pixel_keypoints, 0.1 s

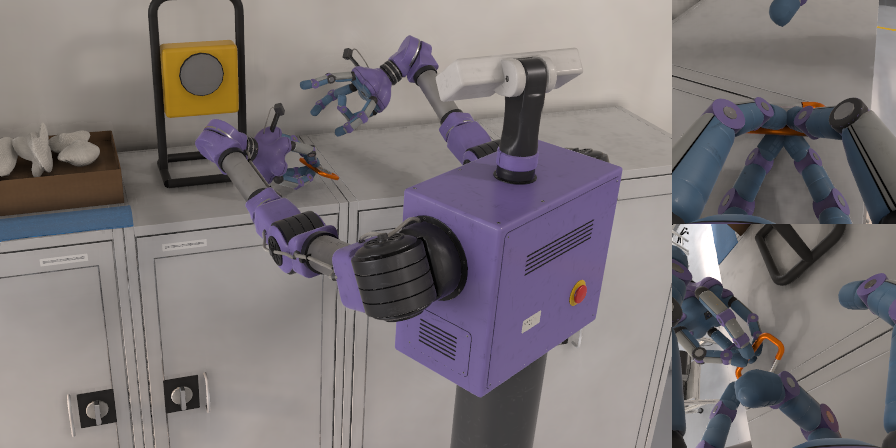R -18 -259 2197, -79 61 -7, 47 68 57, 71, tips 0 -116 178, 77 0 179, 0 -26 113, -77 0 179. L -63 -139 2112, 72 15 68, 67 -39 -63, 10, tips 0 15 177, 13 4 176, -3 -15 177, -15 -4 177. Camera 884, 2 -89 -45

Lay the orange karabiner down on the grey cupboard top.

R531300501484323504500361502t500500500i501500500m500500501r500500501 L437404505477418506472423503t497478485i475479481m514531477r531521475
